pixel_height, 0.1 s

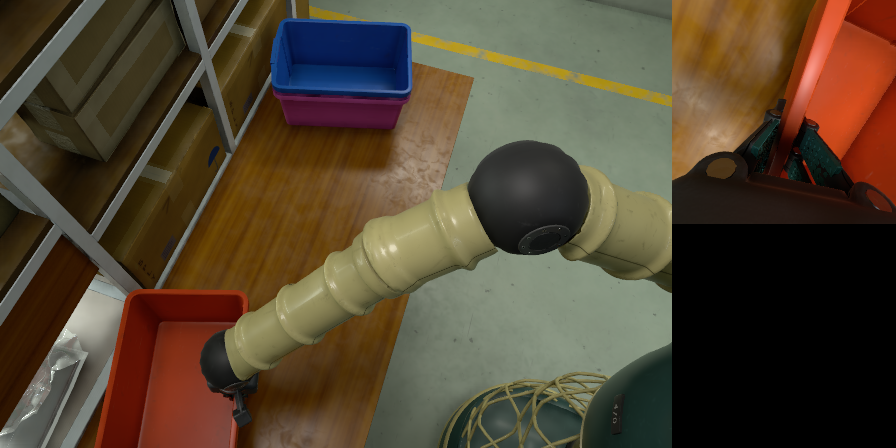R -180 996 166, -11 99 0, -99 -11 1, 2. Camera 1109, 0 89 46, 100 0 0

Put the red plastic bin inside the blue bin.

R238379146500500501498
